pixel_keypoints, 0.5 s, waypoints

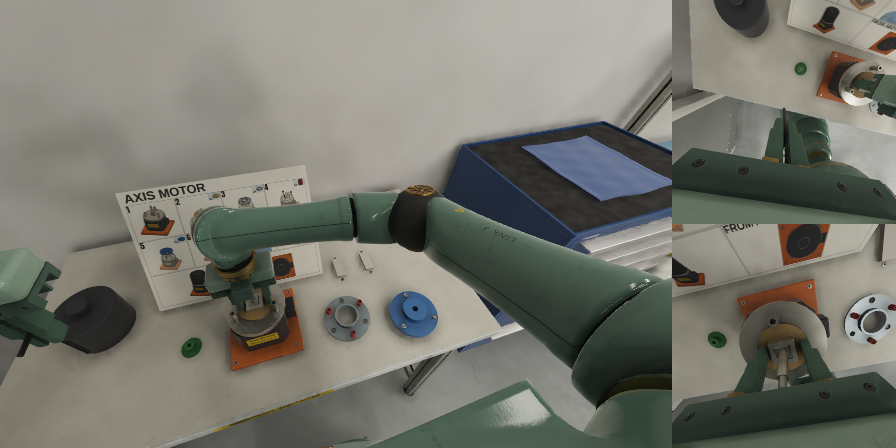R -169 157 539, 0 69 72, 96 -21 20, 46. L -347 131 314, 0 69 72, 95 -22 21, 4. Base. Camera 629, 0 -70 -72

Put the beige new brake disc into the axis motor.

R396542438398604449429593447 L121581501222657499202665502 B500500499
